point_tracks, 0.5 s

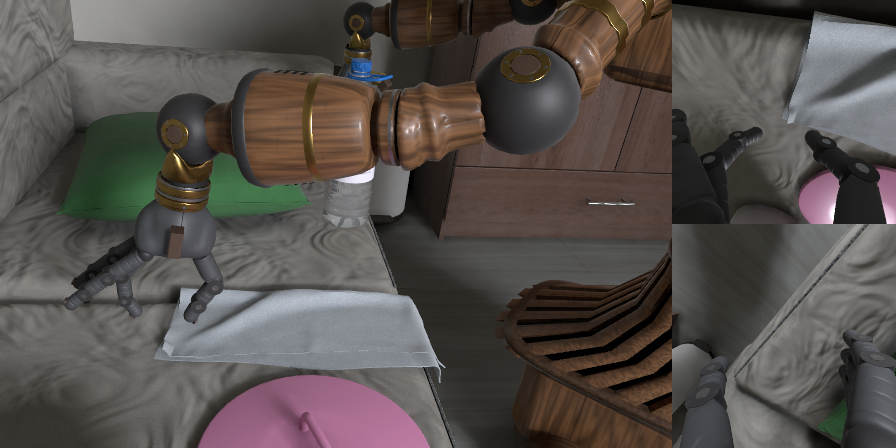R 33 -223 1328, -8 88 46, -61 32 -72, 126, tips 0 -75 145, 23 74 147, 0 74 147, -23 74 147. L -213 104 717, -25 89 38, 95 14 28, 49, tips 0 34 145, 23 -102 129, 0 -33 146, -23 -103 129. Camera 514, 9 -88 -46
0: (354.7, 73.6, 1.273)
1: (367.7, 119.9, 1.381)
2: (329.7, 132.5, 1.275)
3: (0.000, -0.075, 0.145)
4: (0.023, 0.074, 0.147)
5: (0.000, 0.074, 0.147)
6: (-0.023, 0.074, 0.147)
10: (176.8, 220.8, 0.671)
11: (191.4, 309.6, 0.727)
12: (134.1, 304.1, 0.708)
13: (0.000, 0.034, 0.145)
14: (0.023, -0.102, 0.129)
15: (0.000, -0.033, 0.146)
16: (-0.023, -0.103, 0.129)

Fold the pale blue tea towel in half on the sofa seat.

10: (262.1, 218.9, 0.705)
11: (241.9, 306.3, 0.748)
12: (192.2, 286.7, 0.723)
14: (0.023, -0.103, 0.129)
